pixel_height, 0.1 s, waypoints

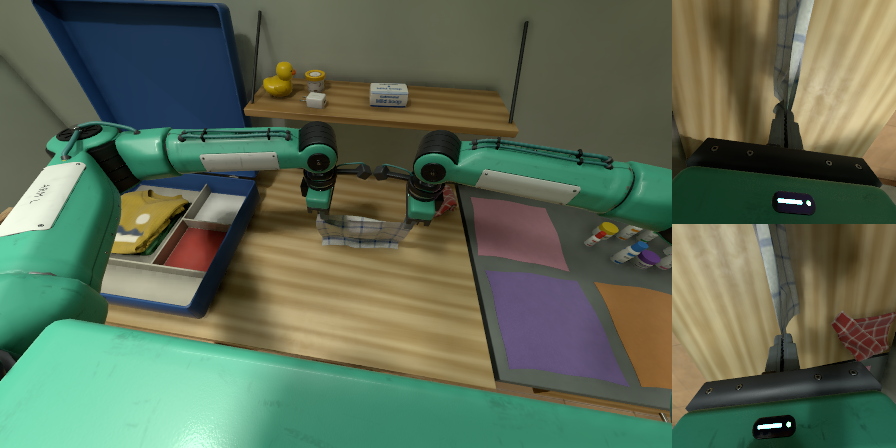R 178 477 379, 1 100 8, 15 -8 98, 2. L -29 480 412, 2 100 8, -15 8 -99, 2. Base. Head 9 52. Camera 648, 0 79 62, 100 0 0

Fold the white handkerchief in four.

R406241141507500499498 L322230139506500499498 E499500
